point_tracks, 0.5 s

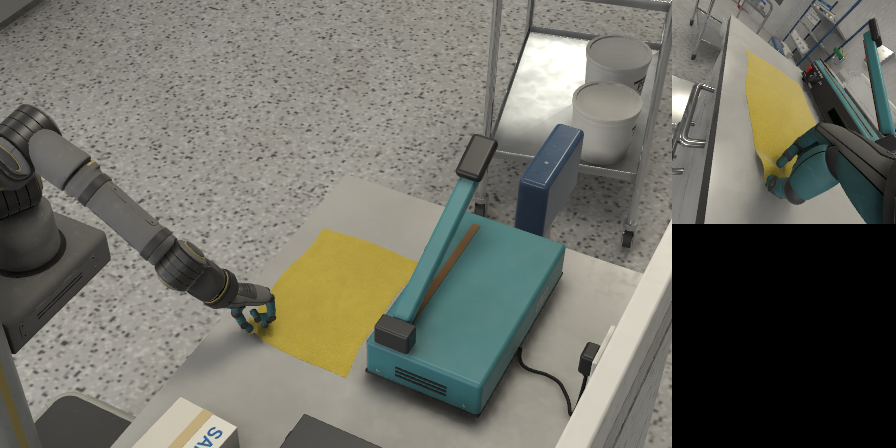R -133 170 1882, 5 74 67, 95 -24 20, 5, tips 13 27 103, 13 53 104, 5 37 60. Camera 2288, -2 -75 -67
0: (248.8, 273.5, 1.801)
1: (248.6, 326.1, 1.879)
2: (263.1, 322.2, 1.884)
3: (0.013, 0.027, 0.103)
4: (0.013, 0.053, 0.104)
5: (0.005, 0.037, 0.060)

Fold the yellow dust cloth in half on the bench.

0: (251.0, 273.4, 1.804)
1: (252.3, 325.4, 1.883)
2: (263.8, 322.4, 1.886)
3: (0.013, 0.033, 0.102)
4: (0.013, 0.048, 0.103)
5: (0.005, 0.037, 0.054)
